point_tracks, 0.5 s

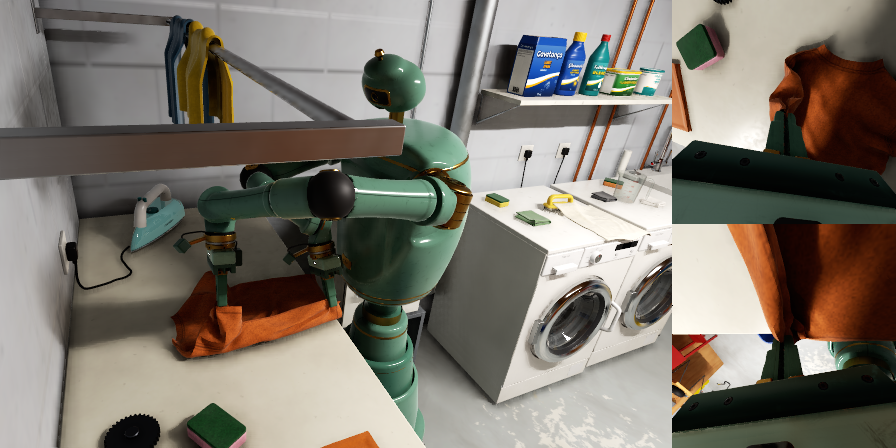R -11 196 1142, 18 98 12, -39 -4 92, 4. L -256 169 1007, -1 99 16, -38 -15 91, 3. Base. Camera 1638, 9 -89 -44
0: (321.7, 254.6, 1.128)
1: (332.4, 301.3, 1.131)
2: (328.8, 299.5, 1.152)
10: (219.4, 246.1, 0.988)
11: (220.1, 297.0, 1.018)
12: (221.6, 300.1, 0.996)
base: (0.000, 0.000, 0.000)

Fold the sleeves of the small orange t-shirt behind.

0: (316.7, 253.2, 1.158)
1: (328.9, 298.8, 1.148)
2: (325.9, 298.2, 1.168)
10: (215.5, 242.7, 1.049)
11: (218.4, 292.7, 1.066)
12: (217.7, 294.6, 1.044)
